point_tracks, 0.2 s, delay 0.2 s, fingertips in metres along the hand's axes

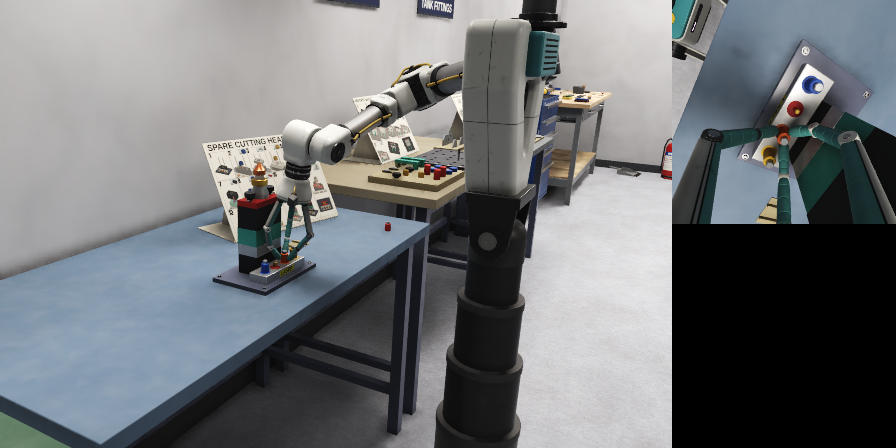R -126 74 1446, -18 91 37, -85 -33 40, 18, tips 0 -16 198, 12 7 199, -14 8 199. Base. Camera 548, 3 -96 -29
0: (290.7, 208.1, 1.402)
1: (289.6, 256.2, 1.438)
2: (277.0, 250.9, 1.454)
3 thumb: (0.000, -0.016, 0.198)
4 index: (0.012, 0.007, 0.199)
5 middle: (-0.014, 0.008, 0.199)
base: (0.000, 0.000, 0.000)

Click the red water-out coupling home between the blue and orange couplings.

0: (290.7, 207.2, 1.401)
1: (291.1, 256.0, 1.436)
2: (275.7, 249.5, 1.455)
3 thumb: (0.000, -0.019, 0.199)
4 index: (0.016, 0.010, 0.199)
5 middle: (-0.017, 0.010, 0.199)
